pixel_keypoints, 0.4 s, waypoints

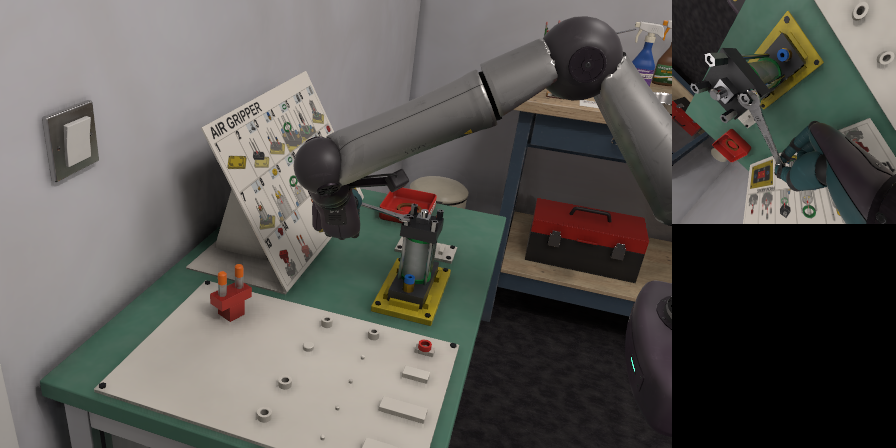R 32 -37 1098, 17 -32 93, 2 95 32, 0, tips 15 42 124, 16 54 125, 6 45 63, -10 43 56, -22 42 51. Base. Camera 588, 6 -89 -46

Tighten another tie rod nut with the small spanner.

R506494494510450495510467496t501511496i502488495m500500500r500499500l500500500 B500500500
